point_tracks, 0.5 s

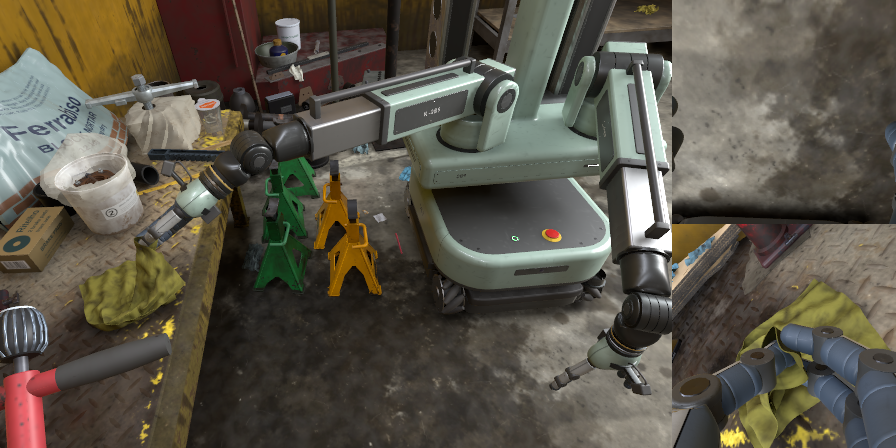R -335 31 707, -76 65 0, -14 -16 98, 0, tips 0 -2 145, 12 6 145, -12 5 147. L 533 328 834, 4 73 68, -100 8 -3, 126, tips 0 75 145, 12 -74 147, -12 -74 147. Camera 1024, -4 -73 -68
0: (197.2, 196.8, 0.707)
1: (143.5, 241.9, 0.697)
2: (147.2, 239.6, 0.717)
3: (0.000, -0.002, 0.145)
4: (0.012, 0.006, 0.145)
5: (-0.012, 0.005, 0.147)
10: (615.6, 350.5, 0.753)
11: (556.3, 383.5, 0.832)
12: (624.8, 376.9, 0.836)
13: (0.000, 0.075, 0.145)
14: (0.012, -0.074, 0.147)
15: (-0.012, -0.074, 0.147)

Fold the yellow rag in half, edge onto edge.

0: (197.0, 199.3, 0.723)
1: (145.4, 243.9, 0.715)
2: (149.7, 242.1, 0.735)
3: (0.000, 0.017, 0.133)
4: (0.012, -0.005, 0.140)
5: (-0.012, -0.013, 0.138)
10: (615.6, 350.5, 0.753)
11: (556.2, 383.5, 0.832)
12: (624.8, 377.0, 0.836)
